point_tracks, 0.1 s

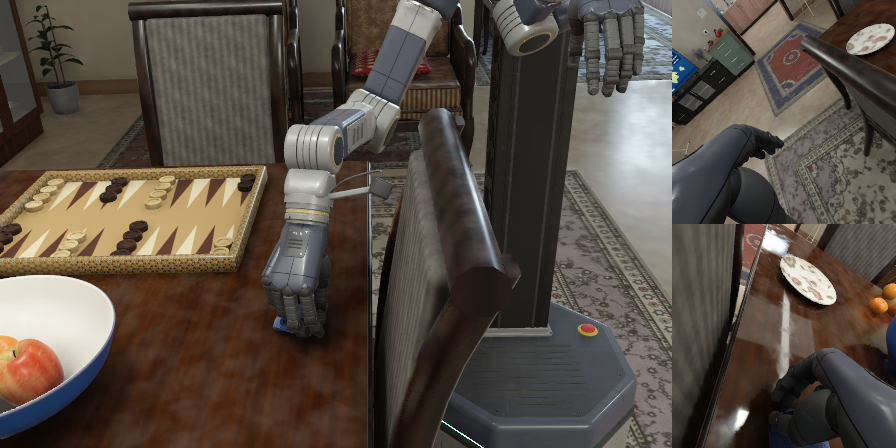R -27 135 928, 15 86 50, -38 51 -77, 8, tips 15 35 125, 24 58 125, 6 58 125, -10 40 66, -22 39 60. L 330 -200 898, 5 88 47, 4 -47 88, 96, tips 15 12 123, 21 -106 124, 4 -106 125, -13 -107 122, -28 -104 102. Camera 1316, -5 -88 -47
0: (299.8, 248.4, 0.868)
1: (319.1, 315.5, 0.938)
2: (310.9, 328.4, 0.917)
3: (0.015, 0.035, 0.125)
4: (0.024, 0.058, 0.125)
5: (0.006, 0.058, 0.125)
6: (-0.010, 0.040, 0.066)
7: (-0.022, 0.039, 0.060)
10: (596.6, -23.7, 0.841)
11: (572.9, 60.3, 0.949)
12: (597.8, 84.4, 0.847)
13: (0.015, 0.012, 0.123)
14: (0.021, -0.106, 0.124)
15: (0.004, -0.106, 0.125)
16: (-0.013, -0.107, 0.122)
17: (-0.028, -0.104, 0.102)

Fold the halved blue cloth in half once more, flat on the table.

0: (299.6, 249.7, 0.868)
1: (317.8, 318.5, 0.936)
2: (312.0, 327.6, 0.920)
3: (0.015, 0.041, 0.123)
4: (0.023, 0.055, 0.124)
5: (0.006, 0.055, 0.124)
6: (-0.010, 0.040, 0.063)
7: (-0.021, 0.039, 0.057)
10: (596.6, -23.4, 0.841)
11: (572.8, 60.7, 0.948)
12: (597.8, 84.8, 0.846)
